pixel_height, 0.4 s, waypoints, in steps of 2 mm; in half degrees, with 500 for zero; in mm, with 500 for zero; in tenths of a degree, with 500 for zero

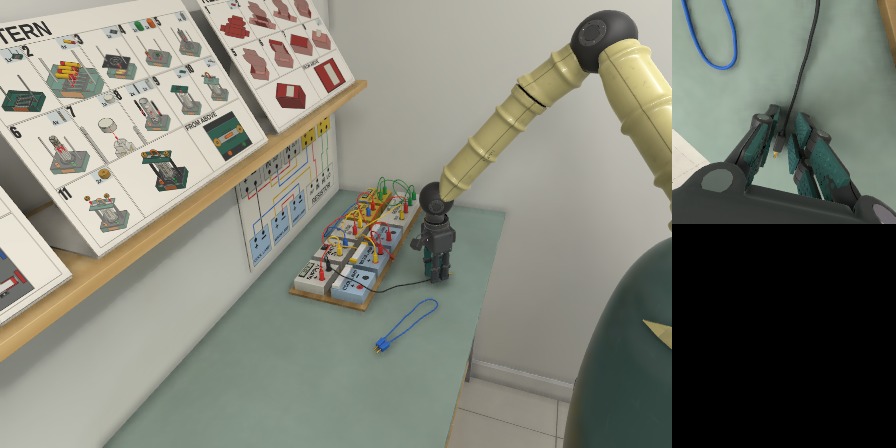R 232 802 1076, 5 100 1, -30 0 96, 22. Base. Camera 1647, -3 51 86, 100 6 0

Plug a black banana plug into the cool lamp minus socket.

R435274418500500500500 B500500500
